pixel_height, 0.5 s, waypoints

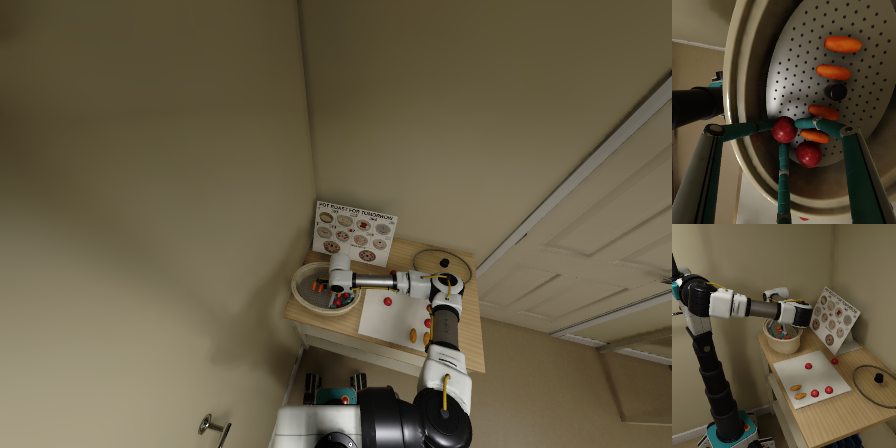R 5 1104 394, -2 99 -13, 55 12 83, 37, tips 0 -24 199, 22 13 200, -22 13 200. Base. Camera 1194, 0 79 61, 100 0 0

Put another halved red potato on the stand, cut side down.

R342296147500491501511t500493500i504502500m496502499 B500500500
